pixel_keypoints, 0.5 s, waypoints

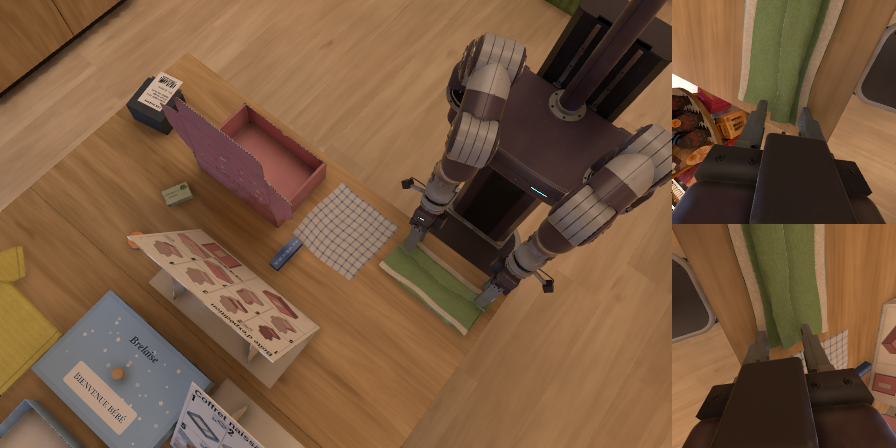R 209 45 1404, -26 73 64, -56 43 -71, 47. L 382 180 1356, -42 60 68, 51 -46 72, 47. Base. Camera 1355, 4 -37 -93

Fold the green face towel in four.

R591497475587518492569549497 L662576481648587495633621501 B500500500
